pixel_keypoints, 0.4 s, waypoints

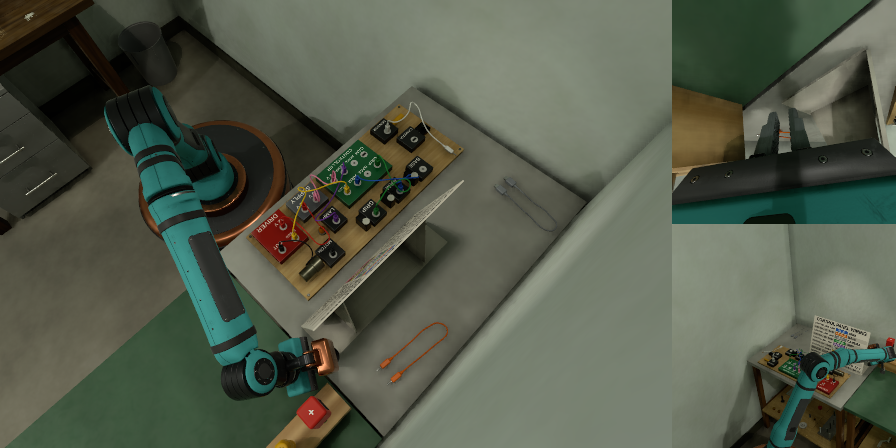R -19 313 958, 65 13 75, -25 -90 36, 15. Camera 1019, -7 -43 -90

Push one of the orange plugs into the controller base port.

R487707491524711491518688495
